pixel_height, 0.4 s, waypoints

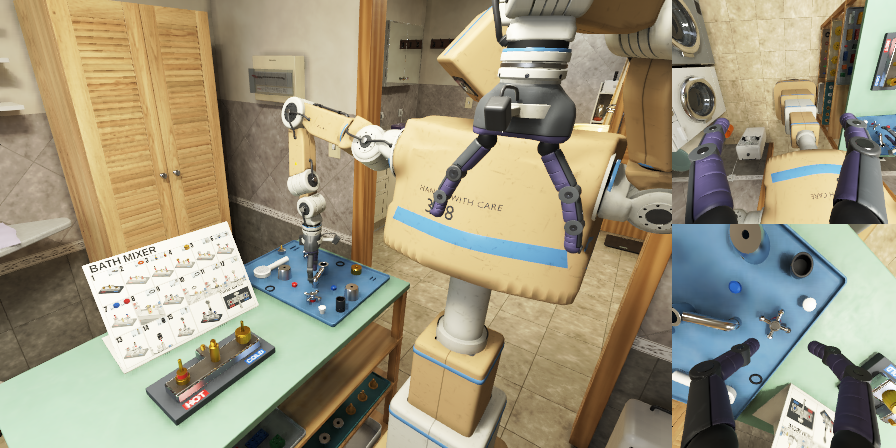R -67 632 1035, 0 100 0, -10 0 -100, 57, tips 0 -37 146, 0 36 146. L 188 165 385, -1 100 -1, -78 0 63, 126, tips 0 75 146, 0 -74 147. Base. Camera 759, 0 40 91, 100 -1 0

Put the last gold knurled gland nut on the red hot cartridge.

R339261101500484500501t500500500i500500500 L499220594500500500500 B500500500
